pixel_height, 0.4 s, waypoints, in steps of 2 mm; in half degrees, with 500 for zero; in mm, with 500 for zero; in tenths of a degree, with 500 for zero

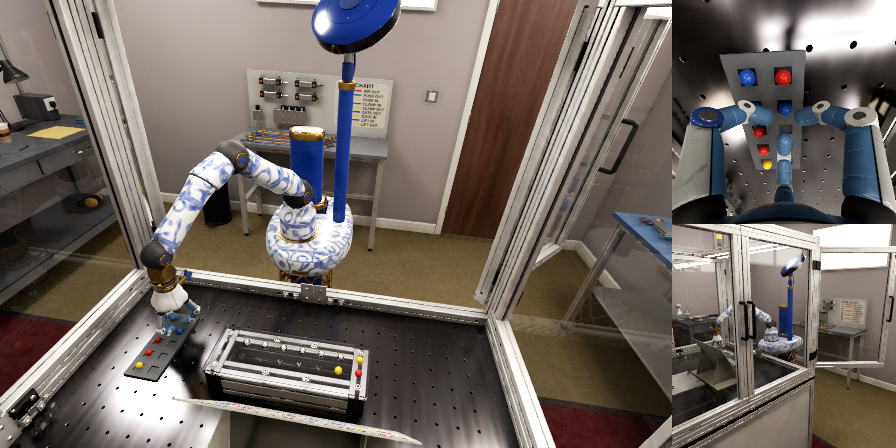R -422 787 684, 1 100 0, 74 0 -68, 27, tips 0 -22 132, 18 11 132, -18 11 132. Base. Camera 1682, 3 52 85, 100 -5 0

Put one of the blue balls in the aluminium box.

R179333430500500500501t500501500i499499500m500500499 B500500500
